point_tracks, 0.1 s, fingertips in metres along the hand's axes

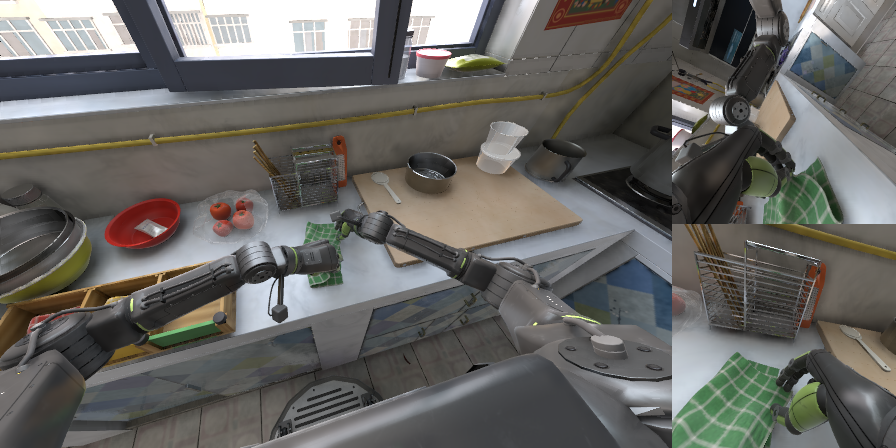R 12 28 745, -41 54 74, 4 -79 61, 24, tips 15 28 124, 23 66 125, 6 66 125, -10 40 67, -22 39 60. L -18 118 601, 16 31 94, -96 28 7, 0, tips 15 -47 122, 24 -54 126, 4 -53 124, -11 -43 56, -22 -42 51. Base. Head -15 48. Camera 600, 0 -67 -74
0: (355.8, 210.7, 0.657)
1: (338.3, 237.0, 0.732)
2: (338.7, 226.3, 0.759)
3 thumb: (0.015, 0.028, 0.124)
4 index: (0.023, 0.066, 0.125)
5 middle: (0.006, 0.066, 0.125)
6 ring: (-0.010, 0.040, 0.067)
7 little: (-0.022, 0.039, 0.060)
10: (318.2, 260.0, 0.488)
11: (324.9, 268.0, 0.602)
12: (332.0, 265.9, 0.600)
13 thumb: (0.015, -0.047, 0.122)
14 index: (0.024, -0.054, 0.126)
15 middle: (0.004, -0.053, 0.124)
16 ring: (-0.011, -0.043, 0.056)
17 little: (-0.022, -0.042, 0.051)
base: (0.000, 0.000, 0.000)
head: (-0.262, 0.837)

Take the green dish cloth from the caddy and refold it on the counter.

0: (356.4, 214.0, 0.656)
1: (338.0, 239.3, 0.732)
2: (338.9, 228.3, 0.758)
4 index: (0.024, 0.067, 0.125)
6 ring: (-0.010, 0.041, 0.066)
7 little: (-0.021, 0.039, 0.059)
10: (318.2, 260.0, 0.488)
11: (324.9, 267.9, 0.602)
12: (332.0, 265.9, 0.600)
13 thumb: (0.020, -0.073, 0.108)
14 index: (0.020, -0.037, 0.118)
15 middle: (0.005, -0.038, 0.116)
16 ring: (-0.011, -0.043, 0.055)
17 little: (-0.022, -0.041, 0.051)
head: (-0.264, 0.837)
